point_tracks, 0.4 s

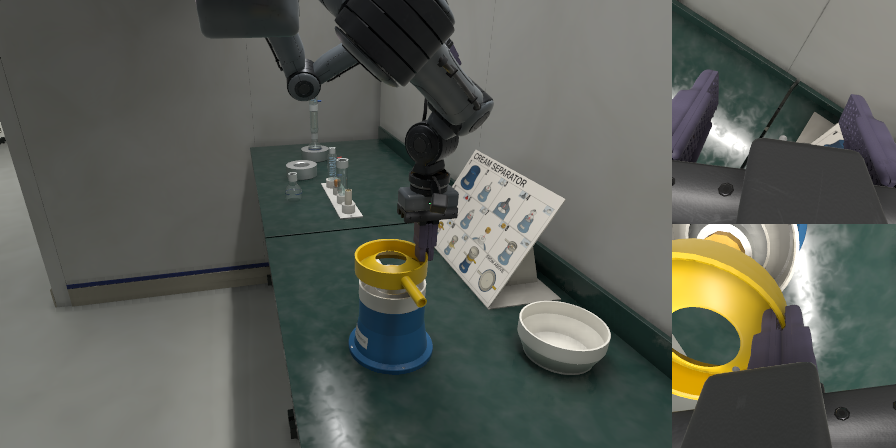R 162 52 863, 2 91 41, 98 -9 16, 5. L 317 -479 1398, 56 53 64, 58 31 -75, 94. Base. Camera 642, -2 -91 -41
0: (427.4, 189.8, 0.814)
1: (416.8, 251.9, 0.861)
2: (429.5, 250.6, 0.865)
10: (424.3, 30.0, 1.321)
11: (456.7, 63.0, 1.355)
12: (427.9, 61.0, 1.441)
base: (0.000, 0.000, 0.000)

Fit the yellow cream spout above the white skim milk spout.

0: (428.4, 188.9, 0.856)
1: (419.3, 247.9, 0.904)
2: (429.5, 247.2, 0.906)
10: (424.3, 30.1, 1.321)
11: (456.7, 63.1, 1.355)
12: (427.9, 61.1, 1.441)
